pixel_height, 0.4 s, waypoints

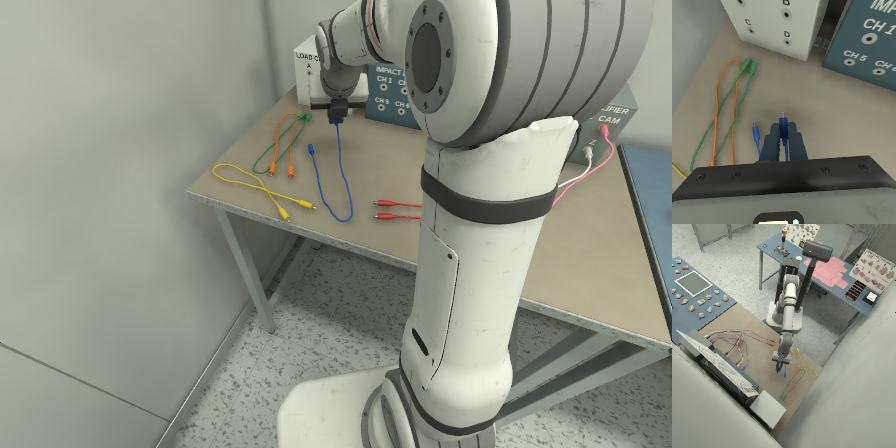R 0 383 647, -4 86 50, 100 0 8, 11. Base. Head -10 49. Camera 475, 0 76 65, 100 0 0

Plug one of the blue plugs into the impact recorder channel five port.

R364108089502546500489 B499500500 E501500
